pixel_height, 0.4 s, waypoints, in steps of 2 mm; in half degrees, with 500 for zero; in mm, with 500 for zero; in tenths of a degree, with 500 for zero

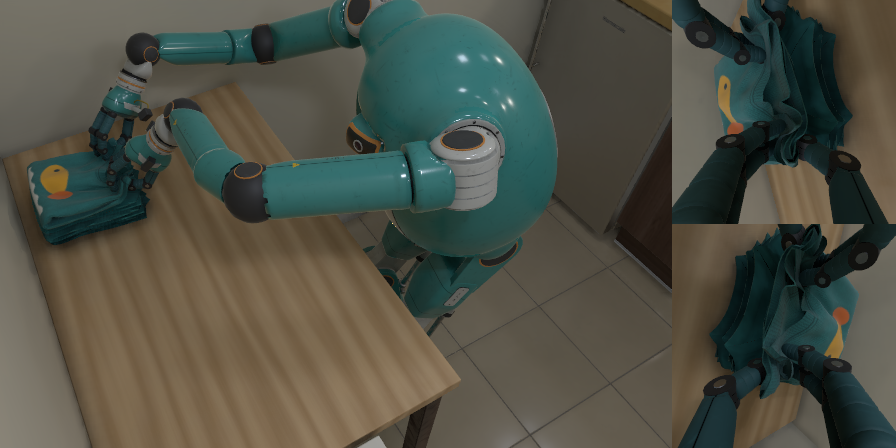R -502 907 971, -41 71 -56, -42 -70 -58, 4, tips 0 -15 147, 12 5 147, -12 6 147. L -448 908 876, -70 72 -4, 72 70 5, 0, tips 0 11 147, 12 -6 147, -12 -6 147. Base. Camera 1793, 0 76 64, 100 0 0

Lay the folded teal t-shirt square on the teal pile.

R104152443500500499496t500504497i500505499m500503499 L117182444500500500500t500499498i500496498m500496498 B500500500
